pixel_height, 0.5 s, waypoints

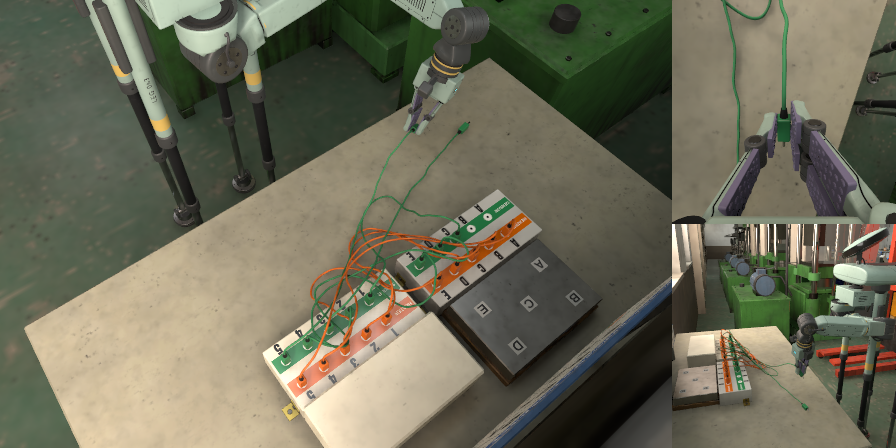R 192 913 815, -26 95 -17, -80 -11 59, 13. Base. Camera 1009, 1 86 52, 100 -1 0

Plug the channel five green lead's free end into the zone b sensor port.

R420119142453495546487
